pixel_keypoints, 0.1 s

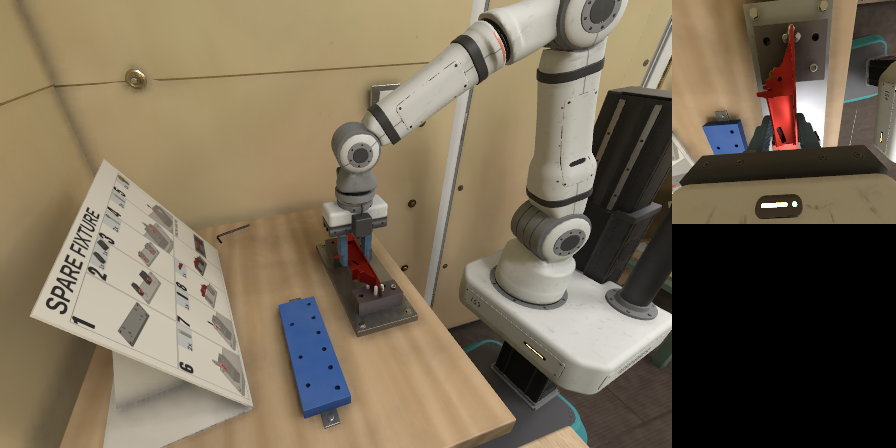R 37 65 647, 2 85 53, 95 -18 25, 34. Camera 473, -2 -85 -53

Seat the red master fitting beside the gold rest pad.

R518470503501555500533544505
